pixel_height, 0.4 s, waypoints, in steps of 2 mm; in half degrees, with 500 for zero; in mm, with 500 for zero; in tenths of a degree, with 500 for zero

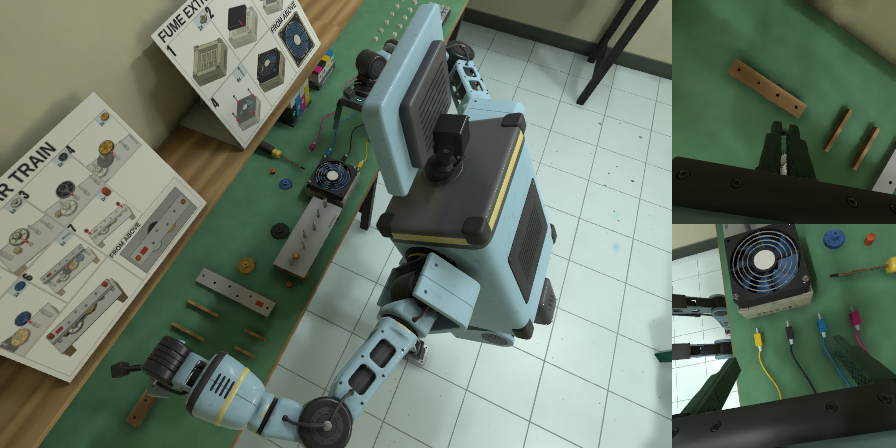R 54 988 878, -23 86 -45, -90 -1 44, 110. L -389 968 144, -38 92 4, 9 0 100, 8. Base. Camera 1892, 0 88 48, 100 0 0

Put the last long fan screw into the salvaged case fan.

R352130452 L206310473500520499492 B500500500
